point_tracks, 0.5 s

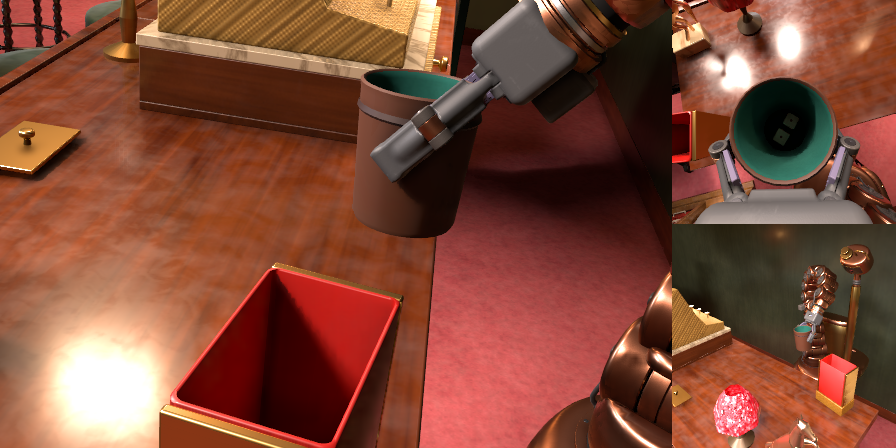R 52 -56 586, -68 54 50, 37 -33 87, 82. Camera 470, 11 -88 -47
0: (543.3, 35.4, 0.527)
1: (385.2, 164.1, 0.542)
2: (427.7, 128.7, 0.631)

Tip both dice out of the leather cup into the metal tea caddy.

0: (544.2, 33.4, 0.522)
1: (390.1, 161.4, 0.543)
2: (425.2, 133.8, 0.617)
